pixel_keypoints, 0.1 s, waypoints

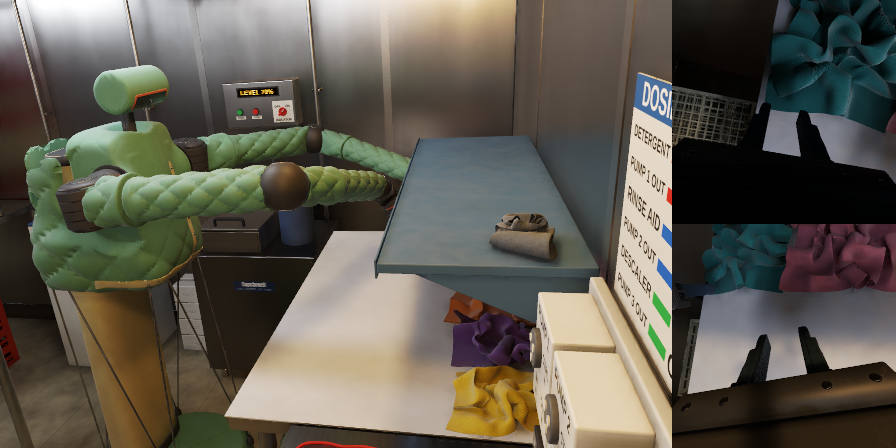R 265 17 1764, 67 65 37, 7 44 -89, 36. L 415 1 1956, 55 82 18, -22 35 -91, 34. Base. Camera 1646, -8 -94 -34

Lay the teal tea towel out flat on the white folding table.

R557469500579501500582512500 L602464501618509501618501501 B500500500
